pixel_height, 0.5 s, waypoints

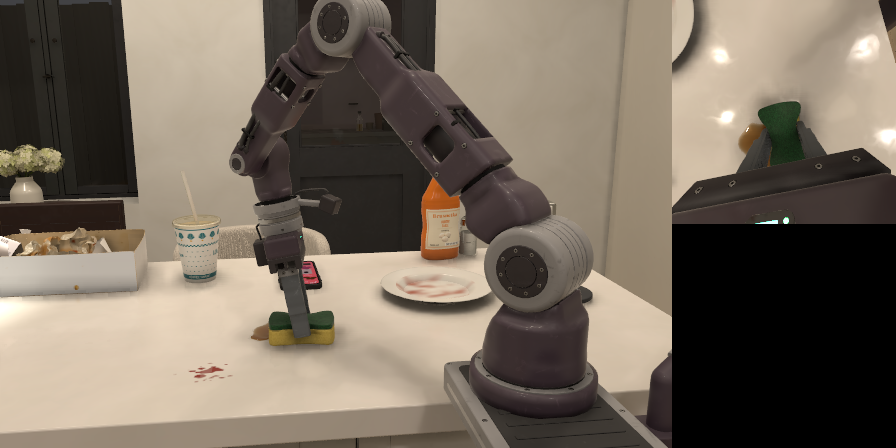R -56 359 888, 18 98 -4, 1 -4 -100, 43. Camera 383, 0 23 97, 100 1 0

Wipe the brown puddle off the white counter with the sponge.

R300308022501500500498
